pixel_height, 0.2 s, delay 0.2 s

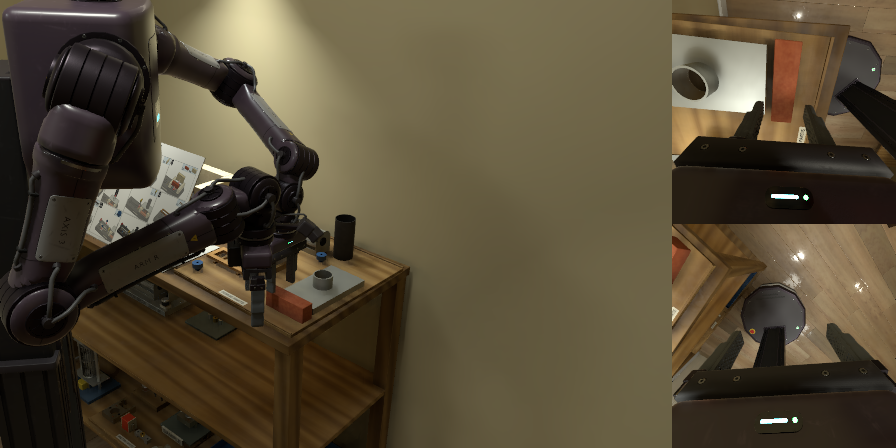R -110 589 958, 0 100 0, 21 0 -98, 110. L -81 699 1223, 0 100 0, -63 0 -77, 52. Base. Camera 776, 2 41 91, 100 -6 0

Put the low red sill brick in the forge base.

R253300187500500500500 L280287061500501500500 B500500500
